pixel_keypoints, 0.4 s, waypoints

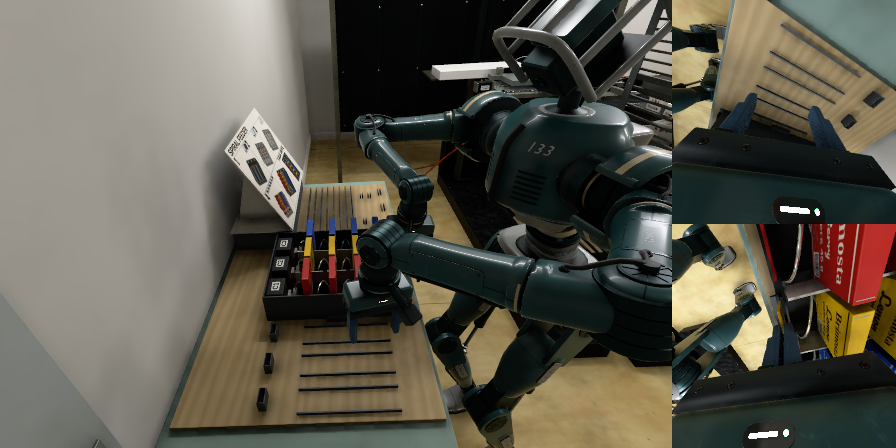R 179 84 923, 0 77 63, -100 0 -1, 3. L 72 199 657, 1 81 59, -96 16 -21, 72. Base. Camera 678, -5 -84 -55

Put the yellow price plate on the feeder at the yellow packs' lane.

R573493502569546502563546502 L541589500515665501559649499 B500500500
